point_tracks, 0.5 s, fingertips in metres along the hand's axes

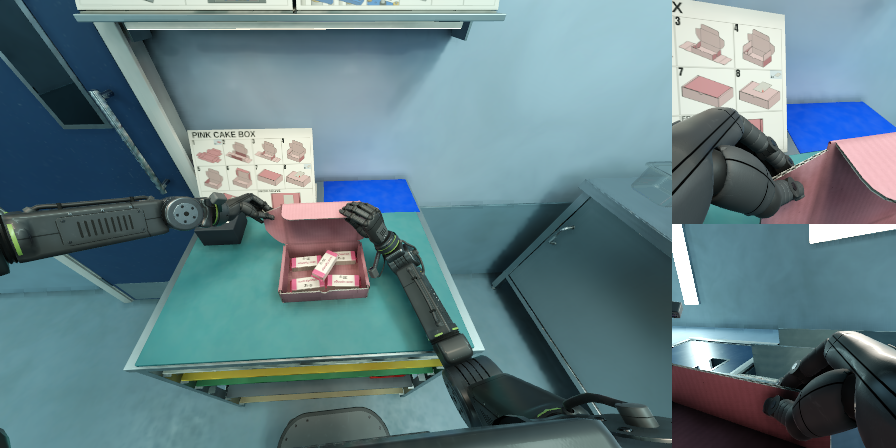R 22 -27 560, -82 -49 30, -5 -46 -88, 0, tips 18 39 102, 17 48 107, 5 46 105, -11 43 104, -24 41 92. L -172 -22 589, 76 43 48, 4 71 -70, 0, tips 14 -35 104, 17 -45 105, 3 -44 105, -10 -41 102, -23 -40 92. Base. Head -5 46. Camera 1452, 0 -69 -72
0: (386.4, 236.7, 0.523)
1: (343.9, 214.3, 0.569)
2: (343.8, 210.3, 0.551)
3 thumb: (0.018, 0.039, 0.102)
4 index: (0.017, 0.048, 0.107)
5 middle: (0.005, 0.046, 0.105)
6 ring: (-0.011, 0.043, 0.104)
7 little: (-0.024, 0.041, 0.092)
10: (224.0, 192.0, 0.531)
11: (269.1, 217.3, 0.582)
12: (270.4, 212.1, 0.596)
13 thumb: (0.014, -0.035, 0.104)
14 index: (0.017, -0.045, 0.105)
15 middle: (0.003, -0.044, 0.105)
16 ring: (-0.010, -0.041, 0.102)
17 little: (-0.023, -0.040, 0.092)
base: (0.000, 0.000, 0.000)
head: (-0.089, 0.804)

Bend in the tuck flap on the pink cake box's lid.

0: (383.8, 231.9, 0.542)
1: (342.8, 210.8, 0.588)
2: (342.6, 206.7, 0.570)
3 thumb: (0.019, 0.069, 0.082)
4 index: (0.015, 0.021, 0.093)
5 middle: (0.004, 0.032, 0.098)
6 ring: (-0.008, 0.029, 0.096)
7 little: (-0.023, 0.039, 0.091)
10: (227.4, 188.7, 0.546)
11: (271.0, 214.1, 0.595)
12: (272.2, 209.1, 0.609)
13 thumb: (0.019, -0.072, 0.079)
14 index: (0.015, -0.021, 0.091)
15 middle: (0.004, -0.035, 0.101)
16 ring: (-0.009, -0.037, 0.100)
17 little: (-0.023, -0.041, 0.092)
head: (-0.092, 0.803)
